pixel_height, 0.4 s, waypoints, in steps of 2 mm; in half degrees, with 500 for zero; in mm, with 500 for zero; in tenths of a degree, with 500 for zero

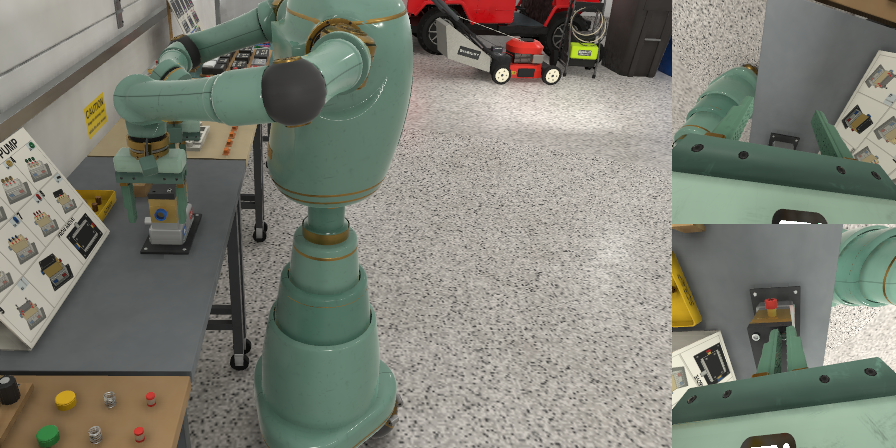R -354 561 1262, 0 100 1, 98 0 21, 9. L -301 497 901, 0 100 0, -100 0 -4, 77. Base. Camera 1567, 2 49 87, 100 -4 0

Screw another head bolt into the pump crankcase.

R178166503499515500515 L157214535500500500500 B500500500
